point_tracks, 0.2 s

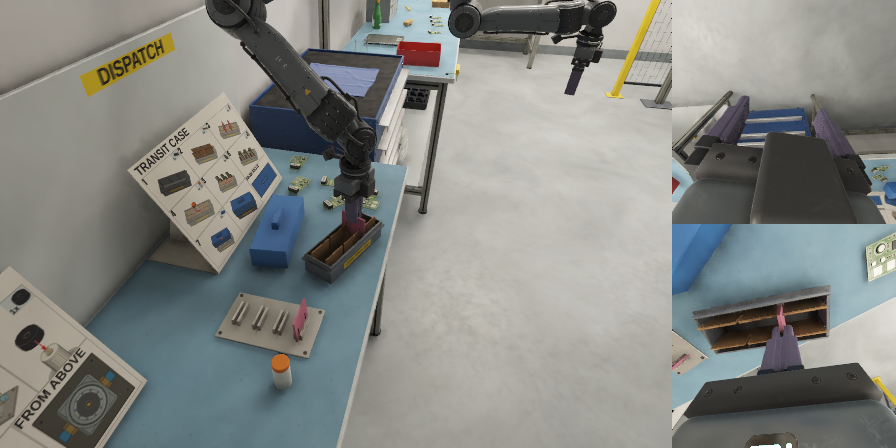R 42 -20 986, 0 77 64, 61 -51 61, 3. L 744 -437 1292, 1 77 64, -51 55 -66, 94. Base. Camera 708, -1 -77 -64
0: (353.9, 172.3, 0.909)
1: (349.8, 217.2, 0.979)
2: (355.3, 212.5, 0.993)
10: (586.1, 44.2, 1.216)
11: (569.2, 90.3, 1.255)
12: (573.7, 78.4, 1.330)
base: (0.000, 0.000, 0.000)

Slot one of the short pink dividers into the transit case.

0: (353.8, 172.8, 0.910)
1: (350.1, 217.3, 0.980)
2: (355.0, 213.2, 0.992)
